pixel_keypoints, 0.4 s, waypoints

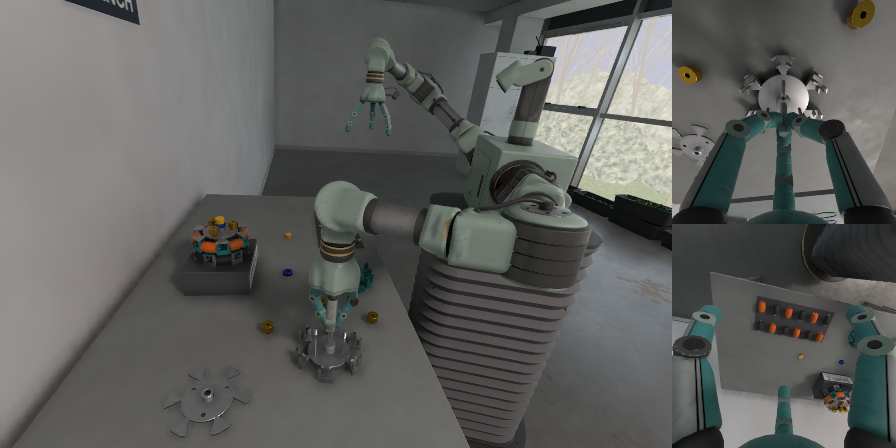R 120 -342 1149, -7 91 41, -20 39 -90, 142, tips 0 -82 147, 71 41 147, -71 41 147. L -9 190 624, -7 91 40, 90 -12 42, 4, tips 0 9 147, 9 -5 146, -9 -5 146. Base. Camera 513, 7 -91 -41

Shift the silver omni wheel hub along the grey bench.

R536303500534353500530361500 L499565500501641502488646498t500502500i502499500m498499500 B500500499
